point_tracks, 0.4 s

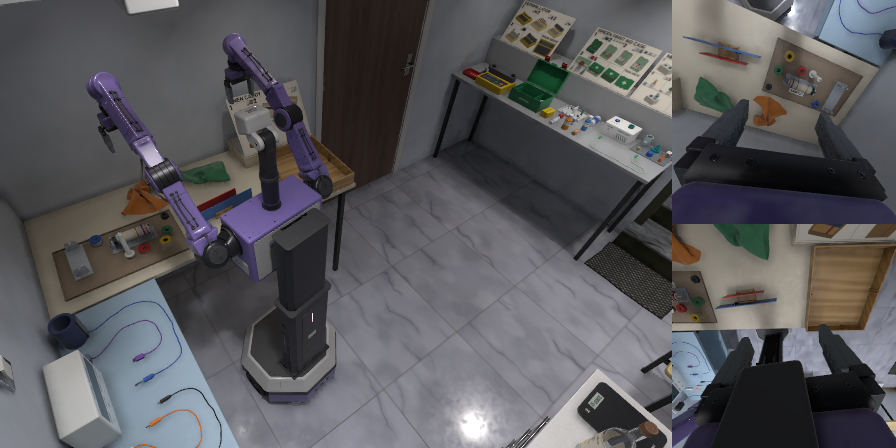R -397 -535 1617, -6 68 73, 70 -50 52, 94. L -739 -287 1361, -6 68 73, -70 50 -51, 94. Base. Camera 1372, 6 -68 -73
0: (236.5, 67.2, 1.529)
1: (228.7, 99.6, 1.588)
2: (251.2, 90.7, 1.647)
10: (112.8, 111.4, 1.273)
11: (109.0, 148.1, 1.332)
12: (140.7, 135.5, 1.391)
base: (0.000, 0.000, 0.000)

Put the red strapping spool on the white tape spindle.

0: (236.4, 67.2, 1.529)
1: (228.7, 99.6, 1.588)
2: (251.1, 90.7, 1.647)
10: (113.7, 119.6, 1.294)
11: (116.1, 153.6, 1.361)
12: (136.5, 145.5, 1.399)
base: (0.000, 0.000, 0.001)
